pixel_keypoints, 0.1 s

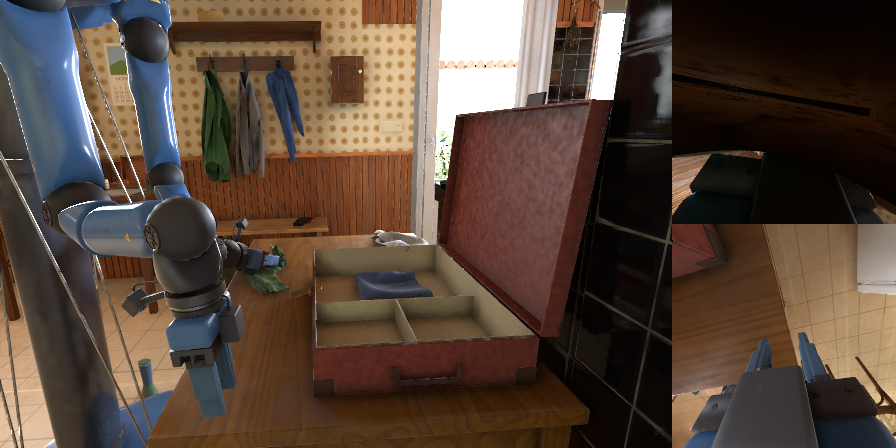R -153 221 486, 11 96 24, 0 24 -97, 40. L -185 106 1086, 53 16 83, -83 -11 55, 5. Base. Camera 388, -2 -97 -24

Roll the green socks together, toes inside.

R364626500 L406546500428549510444555490 B500500500
